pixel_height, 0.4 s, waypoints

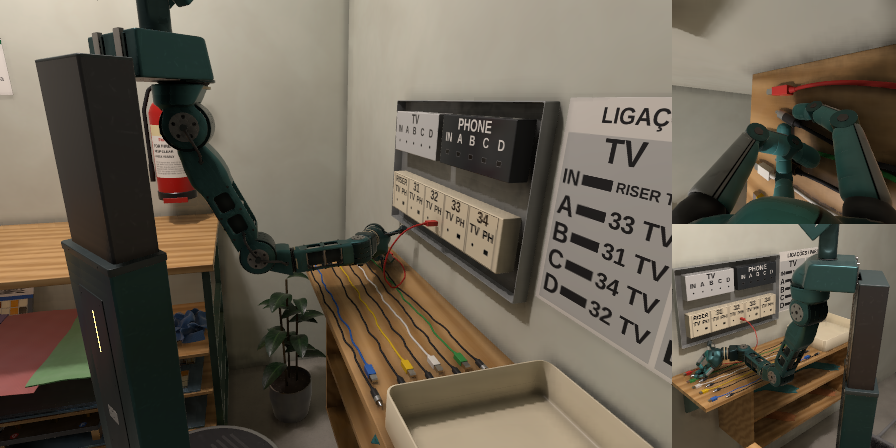R 150 473 1185, 30 64 71, -24 77 -59, 28, tips 0 30 107, 18 10 151, -15 8 152. Base. Camera 493, 0 30 95, 100 -1 0

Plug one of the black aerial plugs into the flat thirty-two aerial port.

R380254016500500500493t500500500i490494503m499501500
